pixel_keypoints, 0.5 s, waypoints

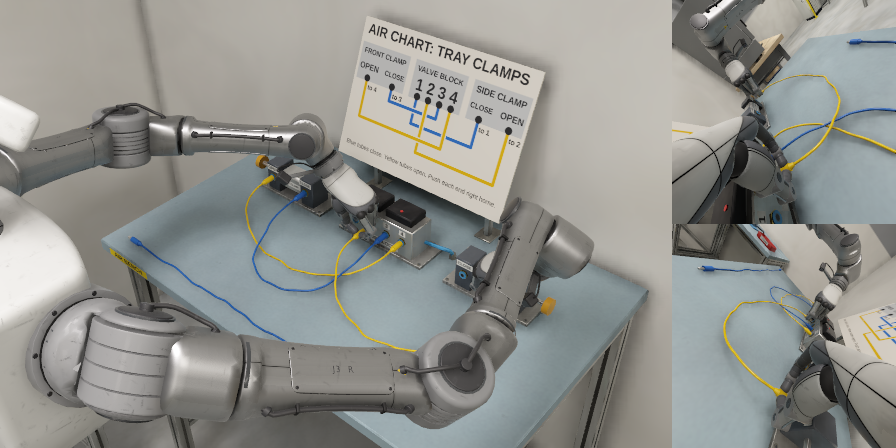R 290 149 1385, 15 70 70, -74 -39 55, 0, tips 18 41 122, 19 62 123, 7 49 67, -11 47 59. L 46 20 1566, 16 69 71, -74 -39 55, 0, tips 18 -43 123, 19 -64 123, 7 -49 67, -11 -47 60. Base. Camera 1021, -3 -79 -61

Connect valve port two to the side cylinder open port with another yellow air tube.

R660555502664626502655619502t502511495i502491496m500500500r500500501 L515450503519510502526516502t502488495i502511495m500500500r500500500 B500500500
